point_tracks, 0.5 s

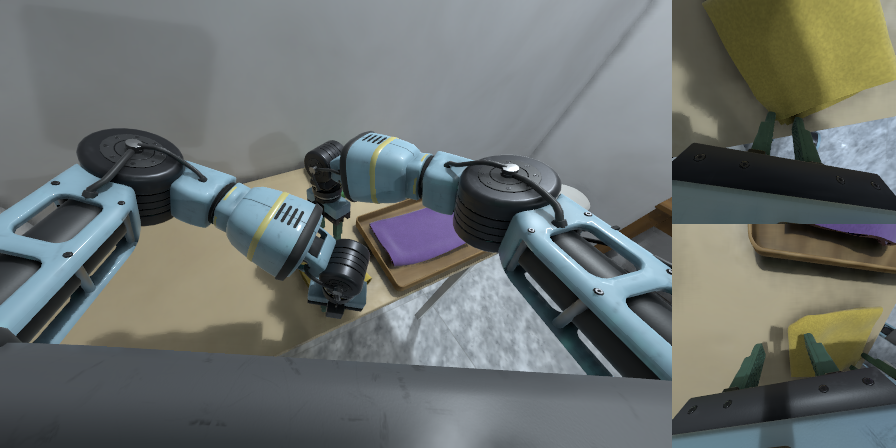R -19 20 612, 0 72 69, 67 51 -54, 55. L -9 196 526, -12 61 79, 99 16 2, 25. Base. Head 3 52. Camera 562, 0 -62 -78
0: (326.7, 194.7, 0.529)
1: (319.3, 223.2, 0.632)
2: (337.3, 237.9, 0.591)
10: (337.5, 287.0, 0.432)
11: (340.4, 308.1, 0.526)
12: (321.6, 305.1, 0.525)
base: (0.000, 0.000, 0.000)
head: (0.051, 0.900)

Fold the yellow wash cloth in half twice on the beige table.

0: (326.8, 194.6, 0.529)
1: (319.3, 223.1, 0.632)
2: (337.3, 237.8, 0.592)
10: (337.0, 289.5, 0.439)
11: (339.9, 309.8, 0.534)
12: (321.4, 306.9, 0.533)
